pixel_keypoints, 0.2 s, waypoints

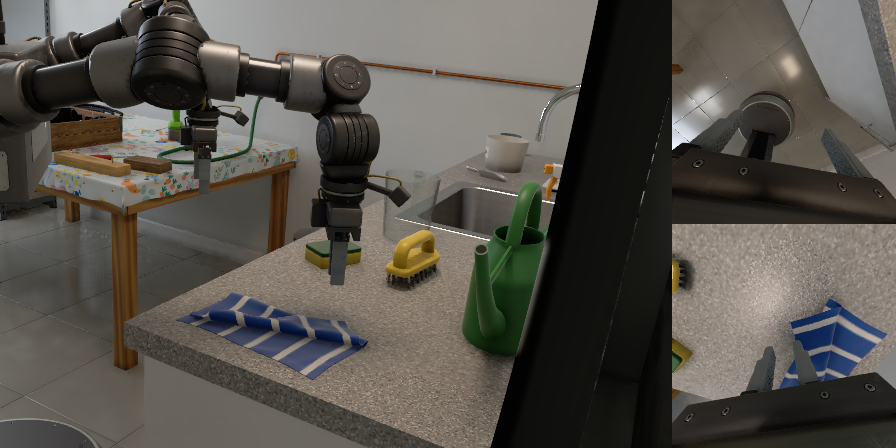R 1 74 957, -8 94 33, 9 34 -94, 26. L -286 -93 1322, -9 95 30, 29 32 -90, 110. Camera 437, 9 -95 -30

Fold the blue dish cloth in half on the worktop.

R518462511507565507512583507 L367350500
